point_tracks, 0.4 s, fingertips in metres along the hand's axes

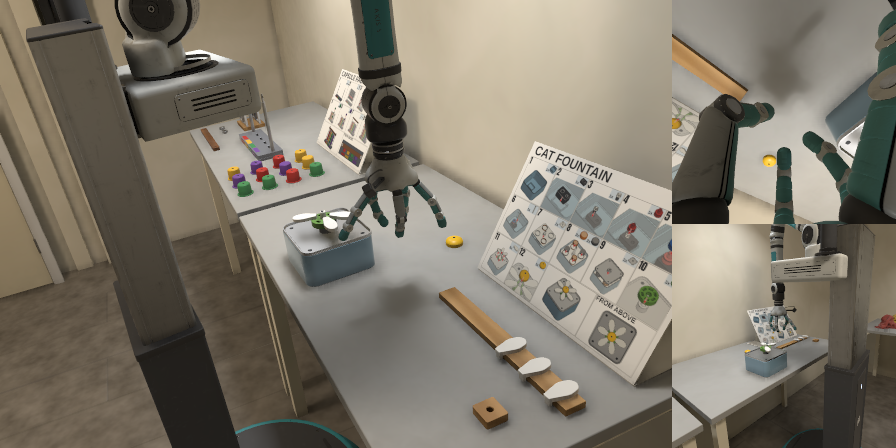R 121 0 1107, 14 88 45, -14 -43 89, 46, tips 0 -30 147, 112 -36 130, 18 25 147, -19 27 147, -88 -29 145. Base. Camera 686, -14 -88 -45
0: (389.2, 168.0, 1.053)
1: (398.5, 230.1, 1.077)
2: (390.8, 216.0, 1.136)
3 thumb: (0.000, -0.030, 0.147)
4 index: (0.112, -0.036, 0.130)
5 middle: (0.018, 0.025, 0.147)
6 ring: (-0.019, 0.027, 0.147)
7 little: (-0.088, -0.029, 0.145)
base: (0.000, 0.000, 0.000)

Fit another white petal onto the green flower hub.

0: (430.3, 189.8, 0.975)
1: (441.4, 255.6, 1.000)
2: (427.1, 239.9, 1.058)
7 little: (-0.086, -0.028, 0.146)
